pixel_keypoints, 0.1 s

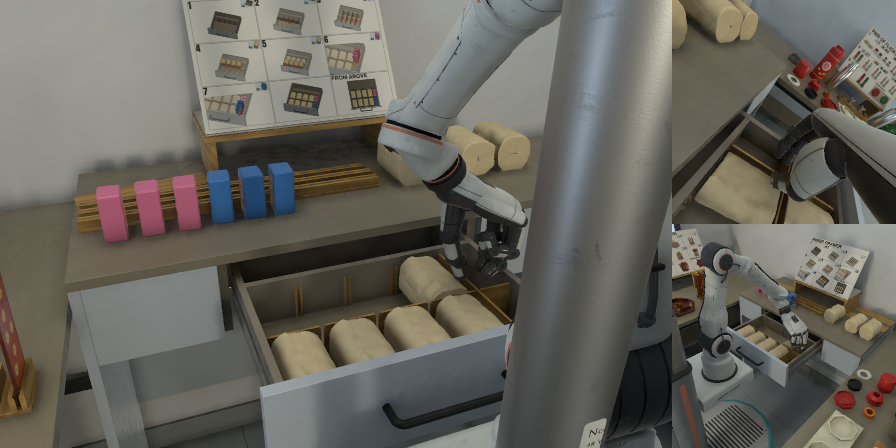R 228 72 945, 1 90 44, 94 -16 30, 22, tips 21 45 177, 33 88 178, 9 88 178, -14 57 94, -31 55 85. Base. Camera 583, -1 -90 -44

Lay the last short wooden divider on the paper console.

R641469502622571501646563503t500499500i500500500m500500500r500500500l500500500 B500500500
